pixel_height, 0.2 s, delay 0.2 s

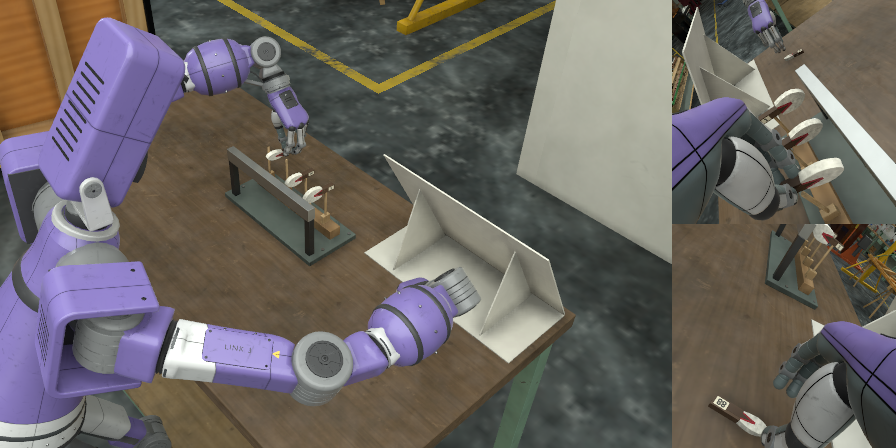R 164 1108 945, -1 100 2, -39 -2 92, 37, tips 15 21 124, 24 73 125, 6 73 125, -10 40 66. L -98 997 1378, -4 100 0, -66 -3 75, 4, tips 12 -37 124, 24 -55 125, 5 -57 125, -10 -43 56. Base. Camera 1173, 1 67 75, 100 -2 0

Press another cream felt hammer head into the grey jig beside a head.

R408322065500500500501t500501500i500499500m500500500r500500499 L285151166498483491496t506472487i496516493m499514493r500500500 B500500500
